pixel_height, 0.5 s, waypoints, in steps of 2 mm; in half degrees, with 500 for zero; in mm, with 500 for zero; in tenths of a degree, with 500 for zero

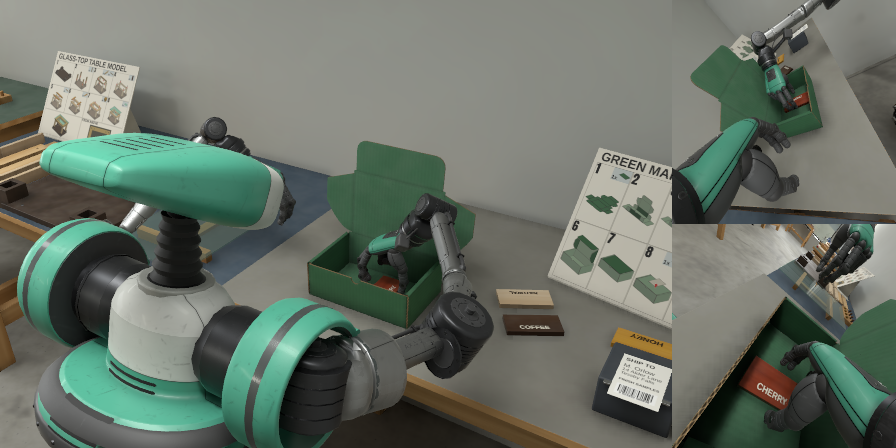R 85 796 1192, 0 100 1, -84 0 55, 71, tips 15 3 124, 24 89 125, 7 89 125, -10 42 59, -22 40 54. L -159 690 1301, 6 100 -2, -97 7 23, 41, tips 15 -18 124, 24 -75 125, 7 -75 126, -10 -40 66, -22 -39 60. Base. Camera 1629, -1 48 88, 100 2 0

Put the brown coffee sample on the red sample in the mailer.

R394247465499505500499t500501500i500500500m499500501r500498506l501499506 L269216469500500500501t500500500i500500500m500500500r500499500l500501499 B500500500
